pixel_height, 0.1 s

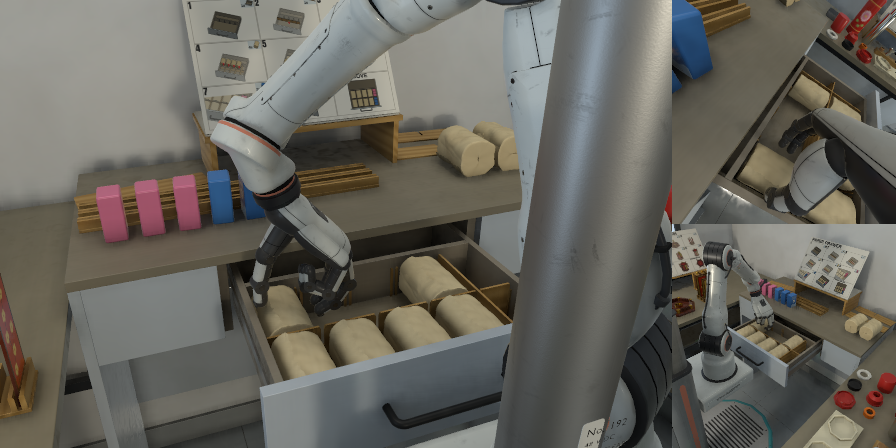R -77 497 745, -31 95 -3, 89 31 33, 76, tips 21 18 177, 33 115 178, 9 115 178, -14 57 94, -31 55 84. Base. Camera 583, -1 44 90, 100 1 0

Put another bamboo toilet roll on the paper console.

R292298082500500500501t500500500i500501500m500500500r500500500l500500500 B500500500
